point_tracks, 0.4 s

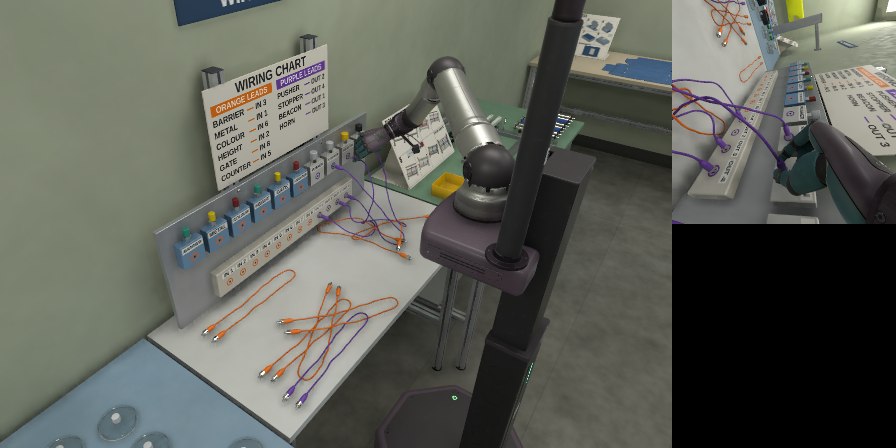R 76 -231 1744, -62 44 65, -60 28 -75, 2, tips 14 34 125, 17 58 126, 7 45 63, -10 42 56, -22 42 51. Base. Camera 1055, 0 -82 -58
0: (379.4, 138.8, 1.666)
1: (358.2, 157.0, 1.752)
2: (354.8, 158.1, 1.736)
3: (0.014, 0.034, 0.125)
4: (0.017, 0.058, 0.126)
5: (0.007, 0.045, 0.063)
6: (-0.010, 0.042, 0.056)
7: (-0.022, 0.042, 0.051)
base: (0.000, 0.000, 0.000)

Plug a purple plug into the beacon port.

0: (376.4, 137.1, 1.671)
1: (355.3, 155.4, 1.757)
2: (352.1, 156.4, 1.742)
3: (0.016, 0.052, 0.119)
4: (0.019, 0.041, 0.119)
6: (-0.010, 0.043, 0.056)
7: (-0.021, 0.041, 0.052)
